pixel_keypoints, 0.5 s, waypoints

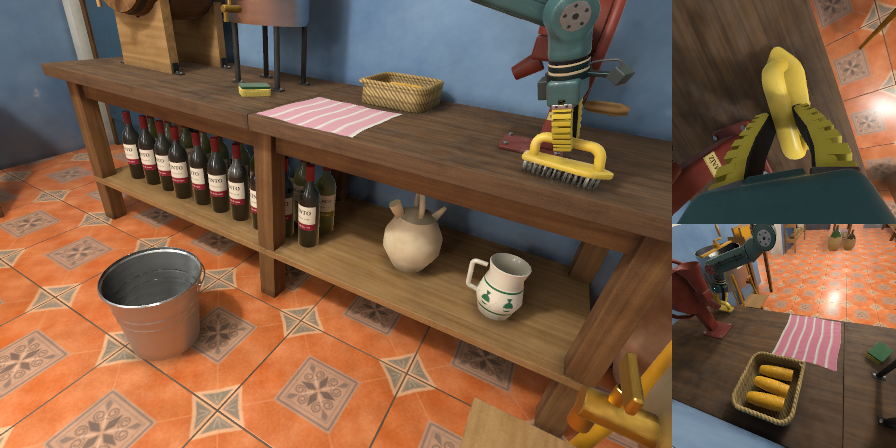R 455 -160 729, 29 81 51, -62 57 -55, 25. Base. Camera 980, 7 -85 -51

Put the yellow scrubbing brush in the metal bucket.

R731270473733359473727372477
